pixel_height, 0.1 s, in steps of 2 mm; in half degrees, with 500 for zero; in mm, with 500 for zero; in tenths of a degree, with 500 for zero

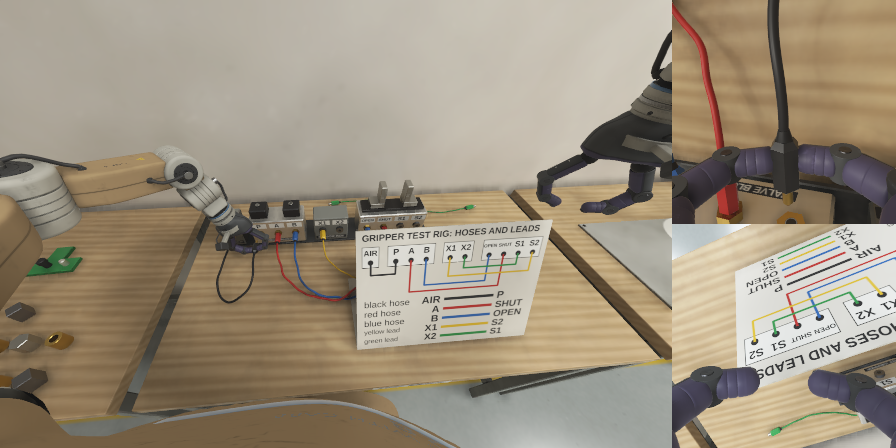R 381 252 271, 0 100 0, -94 0 33, 29, tips 0 -23 130, 0 23 131. L -233 542 397, 31 95 0, -95 31 -6, 9, tips 0 14 129, 0 -11 129. Base. Camera 1455, 0 73 68, 100 0 0

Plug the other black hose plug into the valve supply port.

R566207601500500500501t500500500i500500500 L260247449501499500491t500481486i500526483
